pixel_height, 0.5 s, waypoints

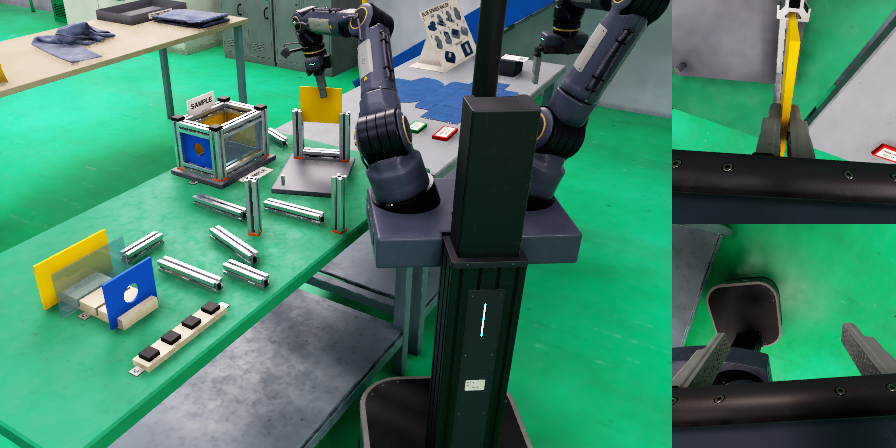R 593 537 1763, 0 100 0, 100 0 5, 110. L -39 652 1996, 21 98 -3, 17 0 99, 6. Base. Camera 888, 0 49 87, 100 0 0

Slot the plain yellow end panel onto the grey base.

R557078351500500500500 L323117155500500500494 B500500500
